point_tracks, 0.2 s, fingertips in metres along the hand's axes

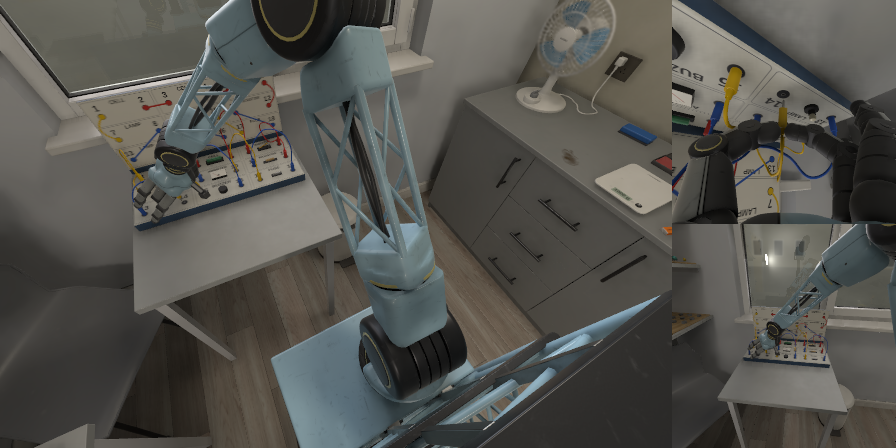R -491 -100 846, -51 28 81, -50 67 -55, 4, tips 0 -16 159, 30 95 176, 0 11 161, -30 94 177. Base. Camera 693, 0 -60 -80
0: (175.1, 173.3, 0.748)
1: (176.6, 187.7, 0.852)
2: (170.1, 192.4, 0.839)
3 thumb: (0.000, -0.016, 0.159)
4 index: (0.030, 0.095, 0.176)
5 middle: (0.000, 0.011, 0.161)
6 ring: (-0.030, 0.094, 0.177)
base: (0.000, 0.000, 0.000)

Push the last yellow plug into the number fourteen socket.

0: (175.9, 173.8, 0.751)
1: (176.8, 188.5, 0.854)
2: (171.4, 192.4, 0.843)
3 thumb: (0.000, -0.012, 0.156)
4 index: (0.030, 0.094, 0.176)
5 middle: (0.000, 0.004, 0.157)
6 ring: (-0.030, 0.095, 0.176)
